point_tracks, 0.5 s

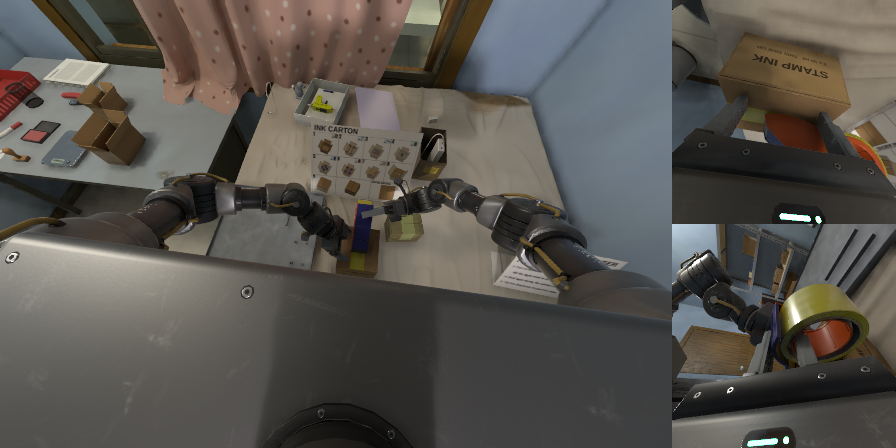R 98 -33 754, -97 22 10, 7 -13 99, 27. L 36 72 795, 47 43 77, 14 -90 41, 96. Base. Camera 874, 0 -42 -91
0: (399.8, 205.3, 0.743)
1: (364.6, 213.8, 0.731)
2: (363.7, 212.7, 0.777)
10: (328.5, 229.6, 0.702)
11: (347.0, 228.4, 0.819)
12: (343.0, 259.2, 0.771)
base: (0.000, 0.000, 0.000)

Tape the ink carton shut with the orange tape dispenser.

0: (400.2, 195.5, 0.758)
1: (365.4, 203.6, 0.761)
2: (365.1, 203.3, 0.780)
10: (328.4, 230.1, 0.705)
11: (346.7, 228.8, 0.822)
12: (342.7, 259.5, 0.774)
